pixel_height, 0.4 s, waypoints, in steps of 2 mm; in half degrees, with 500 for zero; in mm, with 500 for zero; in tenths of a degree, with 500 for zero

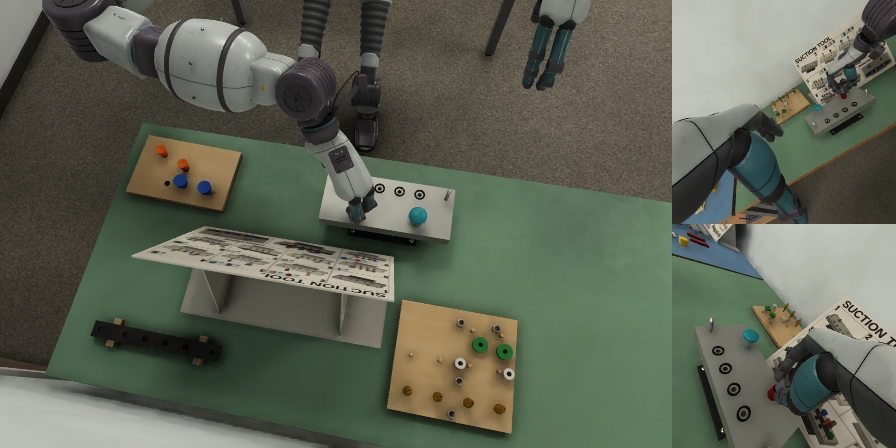R 7 849 374, 4 100 -4, 42 -5 -91, 7, tips 22 45 152, 35 74 154, 8 71 154. L 326 663 579, 0 100 0, 19 0 98, 119, tips 21 14 152, 30 -130 154, 6 -130 154. Base. Camera 1772, -3 93 36, 100 3 0

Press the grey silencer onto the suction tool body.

R353199461501500501515t500490500i499509500m500511500 L536045554 B500500500
